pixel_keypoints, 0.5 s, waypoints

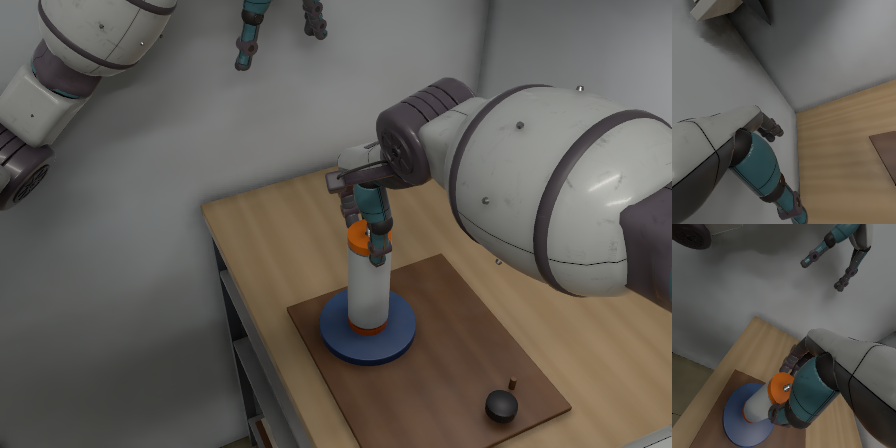R 40 10 853, 2 75 66, -31 -62 72, 53, tips 22 18 153, 30 91 155, 6 91 155. L -80 -267 956, 2 75 66, -71 47 -52, 119, tips 21 13 152, 30 -130 154, 6 -130 154. Camera 767, -2 -75 -66

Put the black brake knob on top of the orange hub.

R543343440554502434527435456t499492500i500512500m500513500 L439121500
